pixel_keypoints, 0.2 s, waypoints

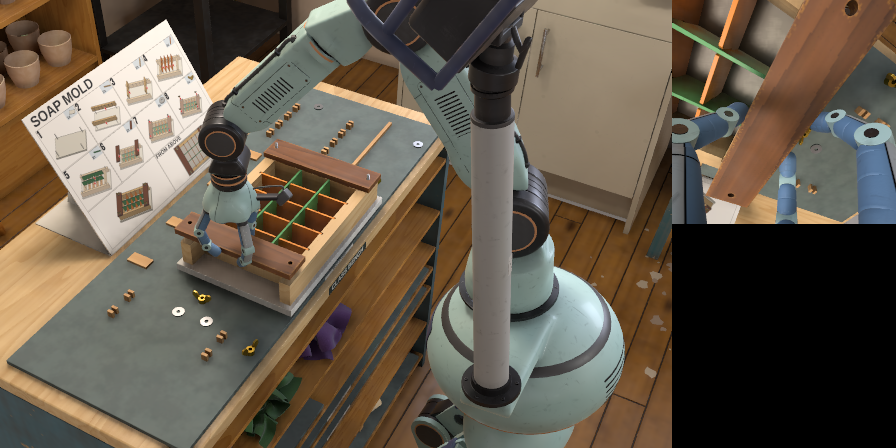R -177 41 1551, -1 75 66, -48 58 -66, 57, tips 0 -45 146, 26 20 145, -26 20 145. Base. Camera 1168, 1 -75 -66

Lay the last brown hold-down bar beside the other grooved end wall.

R395457502409520498390552505t500515497i497491498m504491498
